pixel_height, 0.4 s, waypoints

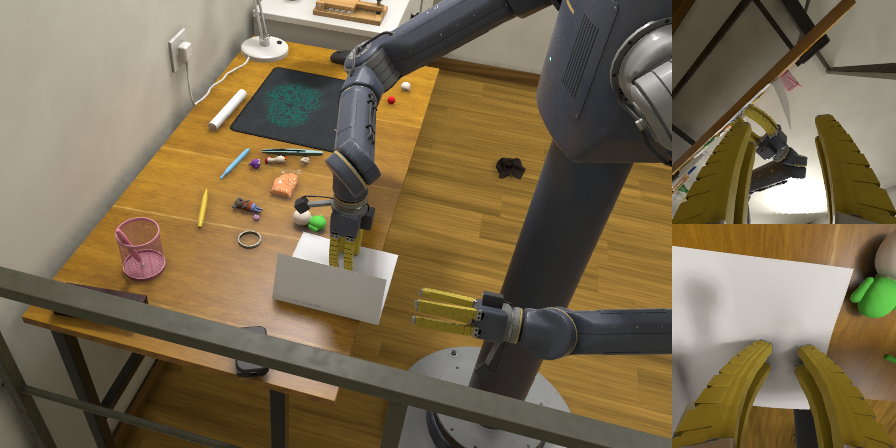R 68 947 921, 0 100 0, 26 0 96, 32. L 198 892 757, -96 6 26, -25 -57 -78, 77. Camera 953, 4 68 74, 100 -5 0

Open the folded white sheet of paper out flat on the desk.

R344260003501500500498 L407301063507499498460
